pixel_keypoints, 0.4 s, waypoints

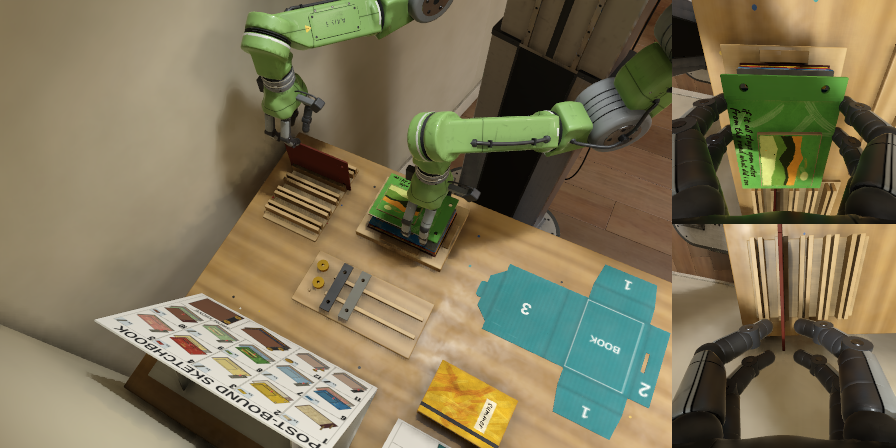R -89 -195 1073, 9 45 89, -48 80 -35, 20, tips 19 -18 147, 18 18 146, -18 18 146, -18 -18 146. L 188 -24 1052, 10 47 88, -49 79 -37, 102, tips 18 59 147, 18 -59 147, -18 -59 147, -18 59 147. Base. Camera 1014, -9 -45 -89

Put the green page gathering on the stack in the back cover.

R446302500463347501451372499t500500500i500500500m500500500r500500500 L592436504578514507600453501t500483502i500526501m500527501r500472501 B500500500
